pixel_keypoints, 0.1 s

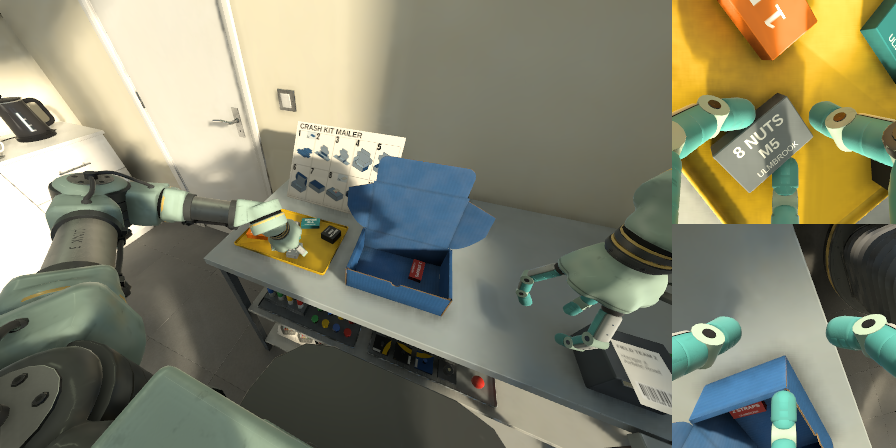R 361 149 374, 0 74 67, -97 17 -19, 59, tips 0 -38 147, 33 19 147, -32 19 147. L -130 67 722, 11 35 93, 21 -92 32, 39, tips 0 26 147, 26 -14 147, -24 -13 147. Base. Head 22 42. Camera 1411, 0 -74 -67

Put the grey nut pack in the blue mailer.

R776568499735624501696643498t500500500i500501500m500501500 L446512500460522495457538505t500491496i488506495m513506494 B500500500
